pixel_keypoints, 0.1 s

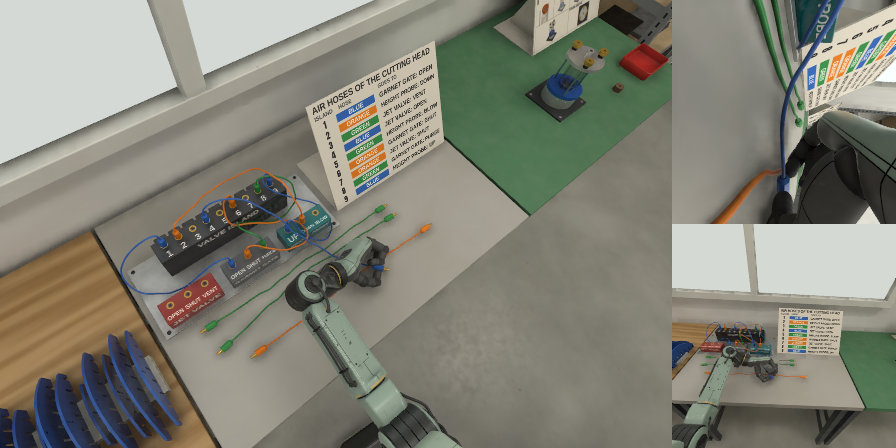R 118 112 1020, 77 34 53, 13 -91 39, 8, tips 22 37 128, 23 76 130, 8 52 89, -13 48 80. Base. Camera 948, 7 -47 -88

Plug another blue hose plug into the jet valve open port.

R510543503545571504546559501t501504501i501495500m500500501r500500500 B500500500
